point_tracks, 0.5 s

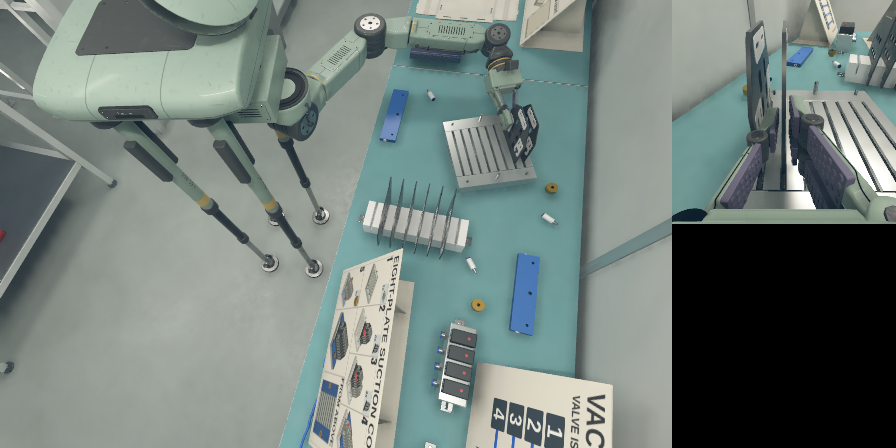R 488 -288 988, 12 98 -15, -99 13 9, 10. Base. Camera 947, -13 -38 -91
0: (502.1, 80.1, 1.005)
1: (515.7, 119.0, 0.986)
2: (504.6, 120.6, 0.989)
base: (0.000, 0.000, 0.000)

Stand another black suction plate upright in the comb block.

0: (506.5, 63.0, 0.963)
1: (520.8, 103.3, 0.944)
2: (509.2, 105.1, 0.947)
